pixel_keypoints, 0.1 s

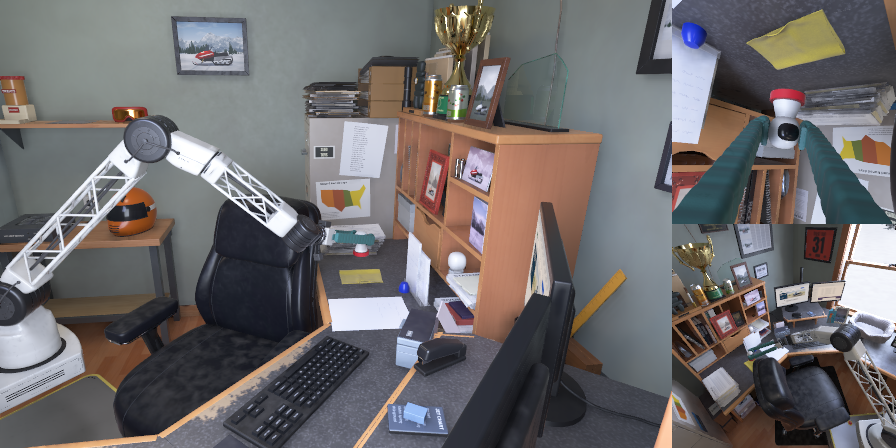R 98 55 1698, 51 6 86, -84 -18 52, 52. Camera 771, 1 -95 -32

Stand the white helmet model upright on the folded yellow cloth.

R509533511530535513518531508
